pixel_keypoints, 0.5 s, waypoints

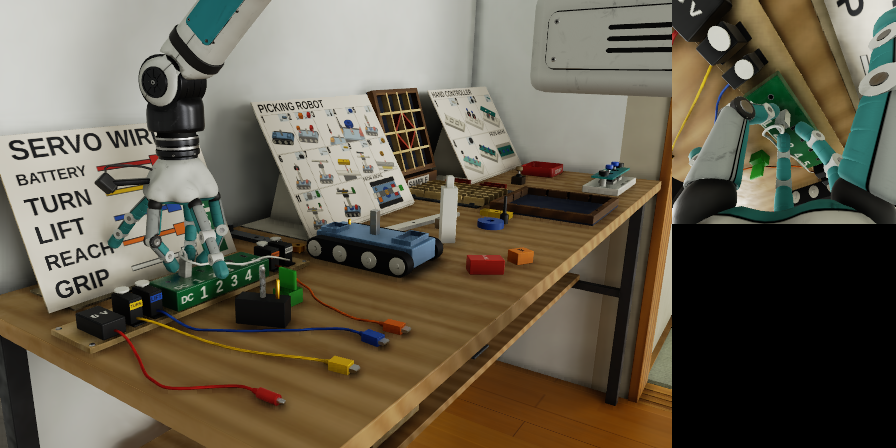R -220 50 883, 0 97 26, 57 -21 79, 30, tips 0 -23 147, 113 -36 129, 14 18 147, -14 18 146, -110 -36 131. Base. Camera 342, 0 -97 -26

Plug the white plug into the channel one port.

R344429500338555504359545496t500505500i500500500m497496500r503497500l498499498 B500500500
